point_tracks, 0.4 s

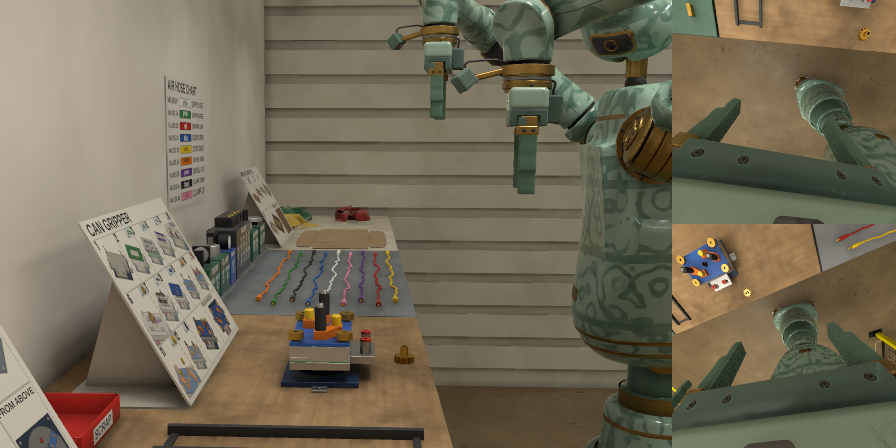R 188 -206 1353, 0 99 12, 19 -11 98, 110. L 249 -56 977, -1 99 12, 19 -12 98, 110. Base. Camera 384, 0 -99 -12
0: (438.4, 44.7, 1.339)
1: (435.2, 110.1, 1.289)
2: (439.0, 112.5, 1.416)
10: (525.8, 89.3, 0.963)
11: (519.7, 178.2, 1.040)
12: (525.6, 184.0, 0.914)
base: (0.000, 0.000, 0.000)

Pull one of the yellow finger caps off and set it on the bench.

0: (438.5, 44.6, 1.339)
1: (435.3, 110.0, 1.289)
2: (439.1, 112.4, 1.416)
10: (525.9, 89.3, 0.963)
11: (519.8, 178.1, 1.040)
12: (525.7, 184.0, 0.913)
base: (0.052, 0.086, 0.039)
